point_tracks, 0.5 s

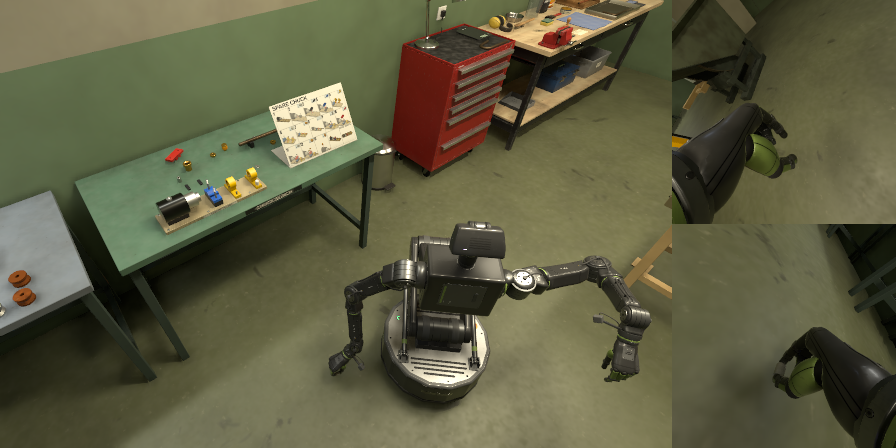R 7 762 1959, -1 71 71, -92 28 -28, 7, tips 15 32 124, 15 62 125, 7 45 63, -10 42 57, -22 41 51. L 926 509 1313, 0 71 70, 28 -67 68, 17, tips 15 -24 124, 15 -69 126, 7 -44 74, -10 -41 66, -21 -39 59. Base. Camera 1980, 0 -71 -71
0: (336.5, 361.5, 1.874)
1: (338.7, 371.1, 1.963)
2: (333.9, 373.1, 1.955)
3: (0.015, 0.032, 0.124)
4: (0.015, 0.062, 0.125)
5: (0.007, 0.045, 0.063)
6: (-0.010, 0.042, 0.057)
7: (-0.022, 0.041, 0.051)
10: (623.8, 355.1, 1.229)
11: (604.1, 366.5, 1.326)
12: (606.2, 376.7, 1.300)
13: (0.015, -0.024, 0.124)
14: (0.015, -0.069, 0.126)
15: (0.007, -0.044, 0.074)
16: (-0.010, -0.041, 0.066)
17: (-0.021, -0.039, 0.059)
base: (0.000, 0.000, 0.000)

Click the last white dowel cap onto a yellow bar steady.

0: (336.6, 356.8, 1.838)
1: (338.3, 367.0, 1.925)
2: (334.6, 368.6, 1.920)
3: (0.016, 0.045, 0.120)
4: (0.017, 0.048, 0.121)
6: (-0.011, 0.042, 0.057)
7: (-0.022, 0.042, 0.051)
10: (623.9, 355.2, 1.229)
11: (604.1, 366.5, 1.326)
12: (606.3, 376.7, 1.300)
14: (0.016, -0.069, 0.126)
